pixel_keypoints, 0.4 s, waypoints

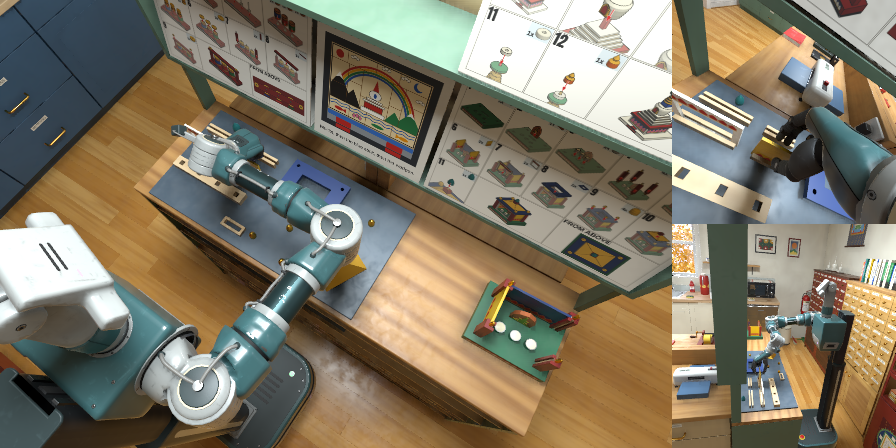R -240 -172 1095, -10 31 95, 53 -79 31, 26, tips 15 26 125, 24 67 126, 6 67 126, -10 40 66, -21 39 59. Base. Camera 1027, -5 -39 -92

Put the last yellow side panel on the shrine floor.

R401366502403409503411392501t500506500i500493500m500494500r500500500l500500500 B500500500
